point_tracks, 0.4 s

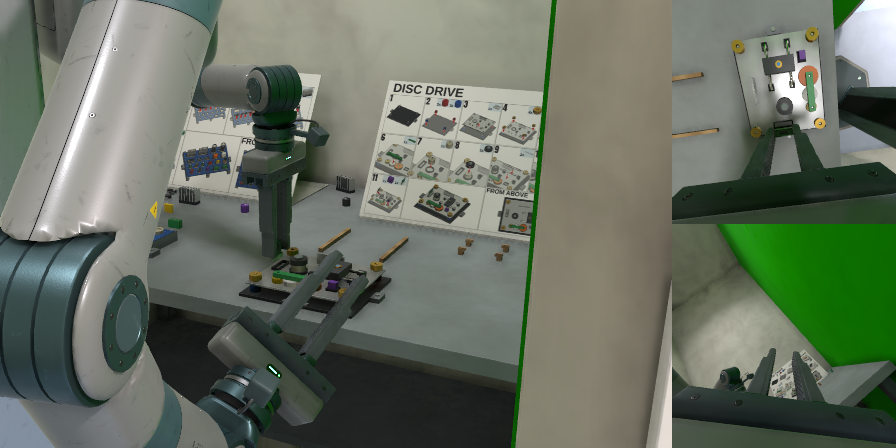R 8 58 916, 54 -66 53, 71 69 13, 30. L -99 35 1328, -1 95 32, -42 28 -86, 33. Base. Camera 512, 1 -95 -31
0: (281.7, 351.5, 0.853)
1: (326.7, 258.6, 0.913)
2: (358.1, 288.6, 0.919)
10: (274.3, 174.2, 1.290)
11: (267.2, 249.5, 1.306)
12: (282.8, 239.7, 1.351)
base: (0.000, 0.000, 0.000)

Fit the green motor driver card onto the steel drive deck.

0: (281.8, 351.5, 0.853)
1: (326.8, 258.6, 0.913)
2: (358.1, 288.6, 0.919)
10: (278.4, 175.8, 1.287)
11: (272.8, 250.3, 1.307)
12: (285.4, 242.3, 1.344)
